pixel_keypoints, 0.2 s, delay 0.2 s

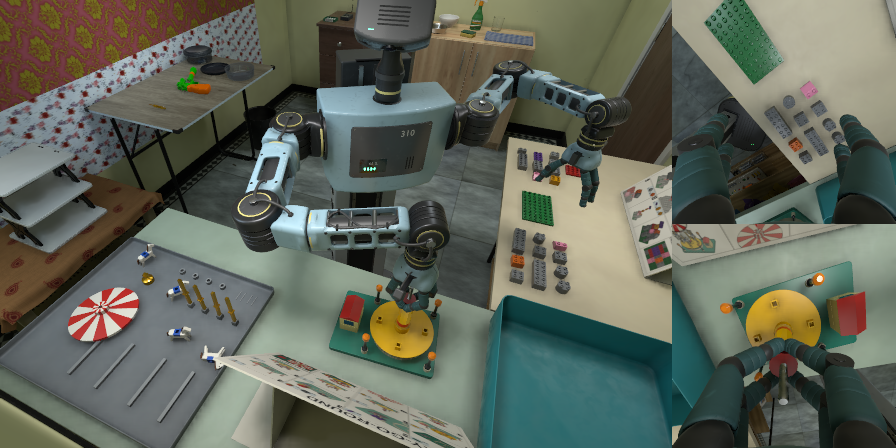R 156 162 759, -1 72 69, -84 -38 39, 0, tips 20 -5 130, 19 7 129, -19 8 130, -19 -9 130. L 637 -102 983, -1 73 68, 54 58 -61, 112, tips 19 66 131, 19 -66 131, -19 -66 131, -19 66 131. Base. Camera 1575, 1 -73 -69

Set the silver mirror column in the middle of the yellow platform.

R580558501572618497570606505t499507497i500488494m500486493r500514494 L747388500749463500705427500t500500500r500500500 B500500500
